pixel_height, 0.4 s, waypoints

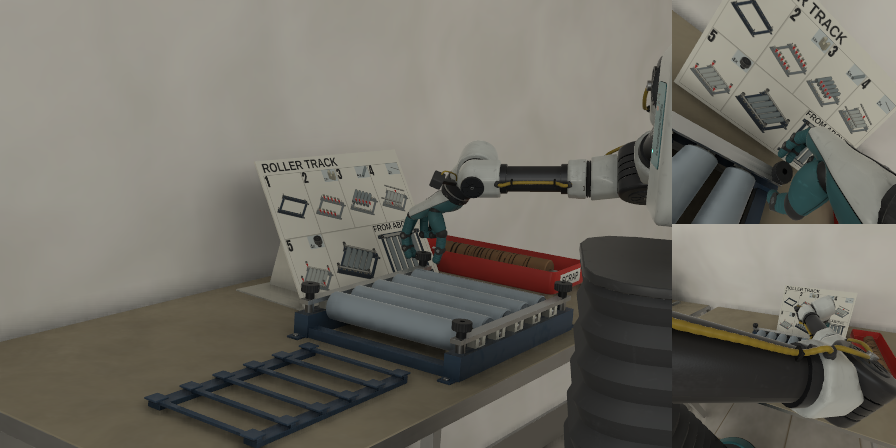R 197 442 1977, 1 100 0, -73 1 68, 47, tips 15 16 124, 23 78 126, 6 78 125, -10 40 66, -21 39 59. Base. Camera 532, 1 19 98, 100 -5 0

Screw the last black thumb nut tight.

R423253090500434500499t500499500i500500500m500501500r500500500l500500499 B500500500
